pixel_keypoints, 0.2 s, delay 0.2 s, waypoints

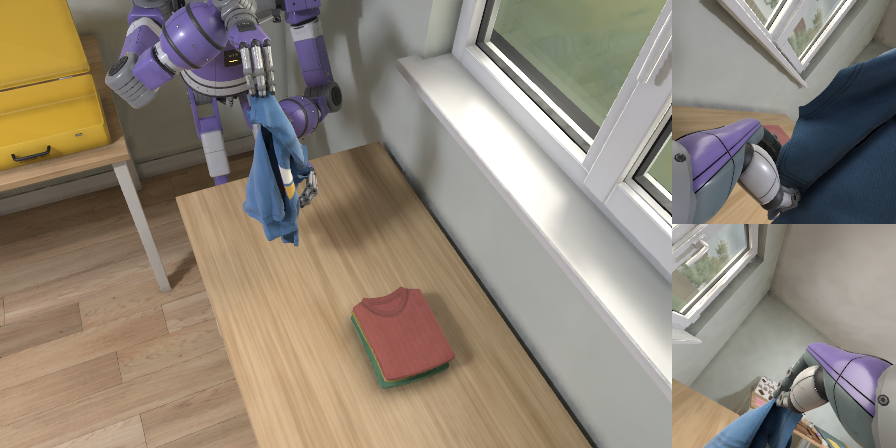R -131 -258 1061, 19 98 11, 23 7 -97, 0, tips 14 45 124, 22 50 126, 3 52 127, -13 47 121. L -110 -66 1355, -25 90 -35, -97 -22 13, 38, tips 15 -19 125, 21 -72 126, 4 -72 125, -12 -73 122. Base. Camera 2013, 3 -63 -77

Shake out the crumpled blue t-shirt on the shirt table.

R418202501t506536480i496477488m502486492r500500500 L468395500446456499463461501t499492500i500510500m500508500r500508500
